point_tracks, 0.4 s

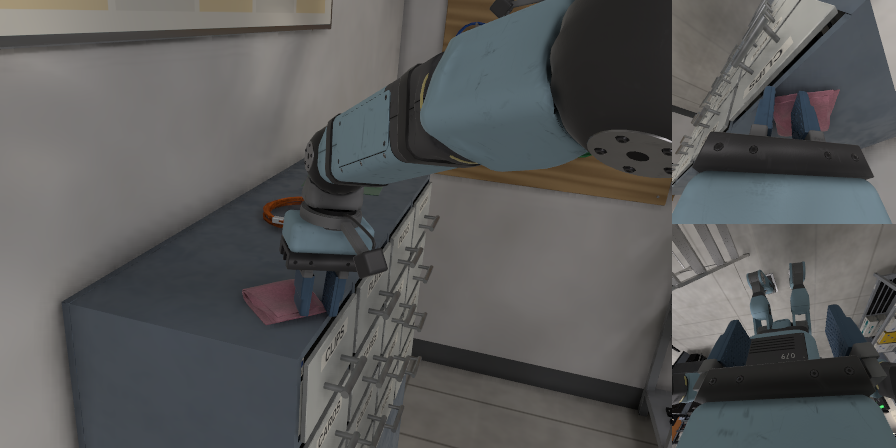R 303 -181 767, -6 93 35, 32 -32 89, 94. L -23 90 693, -16 93 33, -95 -6 -30, 23. Camera 1446, 6 -93 -35
0: (585.2, -12.8, 0.725)
1: (567.7, 90.5, 0.716)
2: (564.6, 81.1, 0.818)
10: (331.5, 203.8, 0.654)
11: (297.6, 298.7, 0.687)
12: (332.9, 299.5, 0.700)

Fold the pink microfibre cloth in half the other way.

0: (584.7, -12.6, 0.726)
1: (567.3, 90.6, 0.717)
2: (564.2, 81.3, 0.819)
10: (324.9, 204.7, 0.656)
11: (290.1, 299.6, 0.688)
12: (329.5, 300.2, 0.702)
